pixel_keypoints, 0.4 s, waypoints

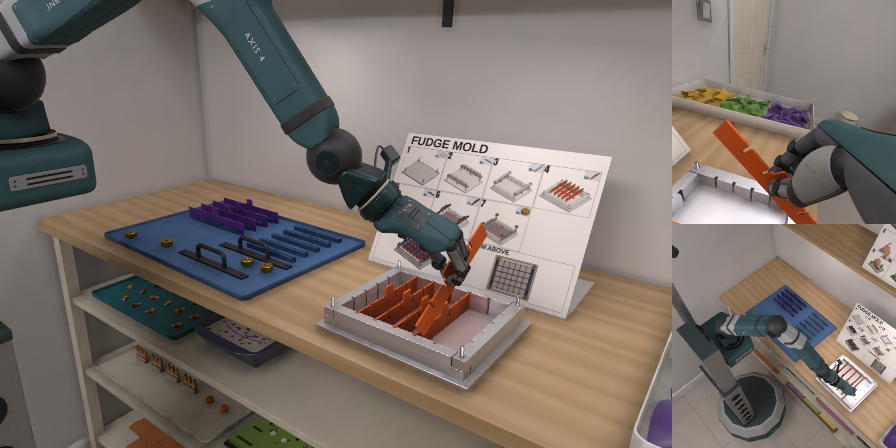R 164 69 764, 39 71 59, 68 21 -71, 0, tips 15 41 124, 24 54 125, 6 54 126. Base. Camera 1309, 0 -95 -33

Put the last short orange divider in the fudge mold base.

R586494504603579505618586501t502514494i498493497m499492497 B500500500
